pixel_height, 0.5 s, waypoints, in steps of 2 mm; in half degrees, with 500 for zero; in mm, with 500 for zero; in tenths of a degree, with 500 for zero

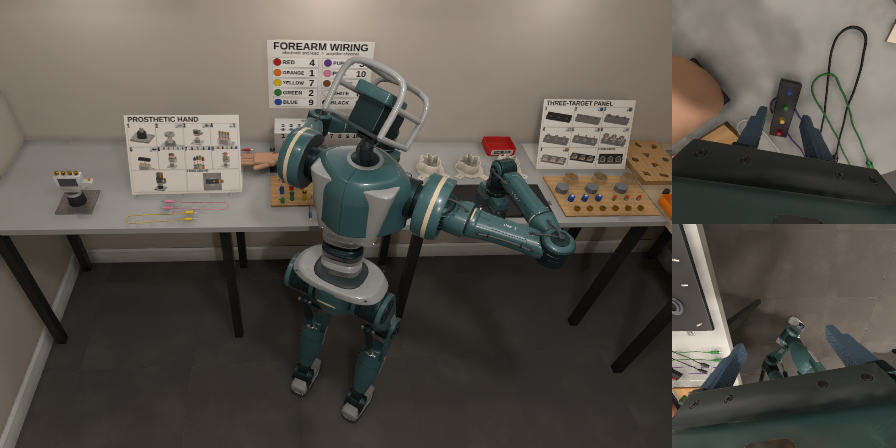R 556 1098 1154, 0 100 0, 30 0 -96, 110. L 274 1276 1593, 0 100 0, 77 0 -63, 46. Base. Camera 2120, 4 71 71, 100 -6 0

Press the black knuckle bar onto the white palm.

R484218511 L381177409
